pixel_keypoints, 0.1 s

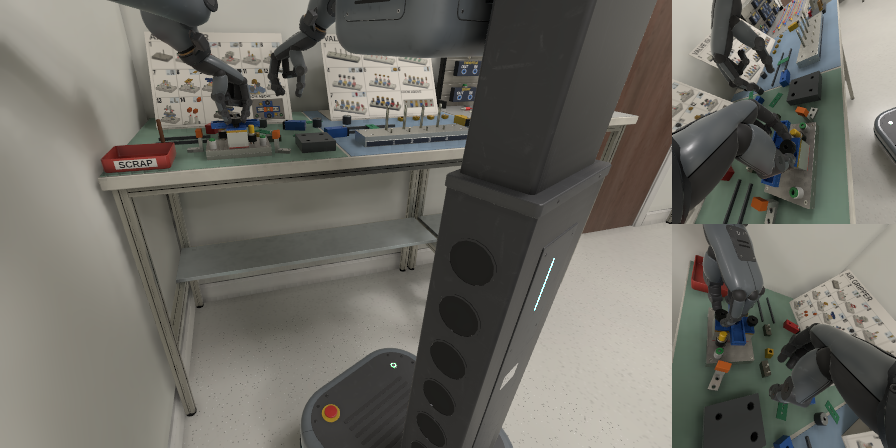R -118 -337 858, -1 88 48, -92 -20 34, 36, tips 17 20 124, 26 73 125, 6 73 125, -13 40 66. L -236 -246 783, -1 88 47, -62 36 -70, 7, tips 16 -32 123, 25 -66 125, 6 -44 70, -13 -41 62. Base. Camera 1104, 1 -88 -48

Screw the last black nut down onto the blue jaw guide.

R450218501463300499442298502t500500500i500500500m500500500r500500500 L390252502393338510402338496t502486496i499514496m500500497r500500497 B500500500
